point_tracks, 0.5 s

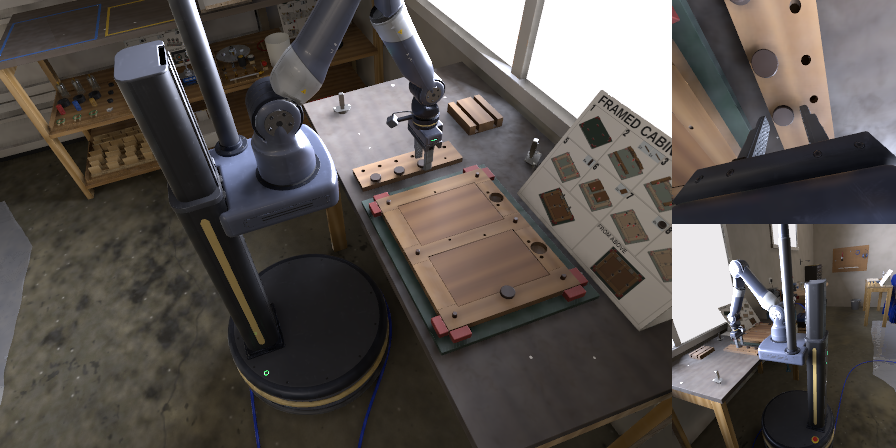R 241 -178 1228, 10 67 73, -30 -68 67, 46. Base. Camera 846, -10 -67 -74
0: (423.9, 122.4, 1.140)
1: (427.3, 165.8, 1.206)
2: (416.9, 151.8, 1.250)
base: (0.000, 0.000, 0.000)

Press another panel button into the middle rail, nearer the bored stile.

0: (423.7, 124.1, 1.142)
1: (427.2, 167.2, 1.209)
2: (416.9, 153.1, 1.253)
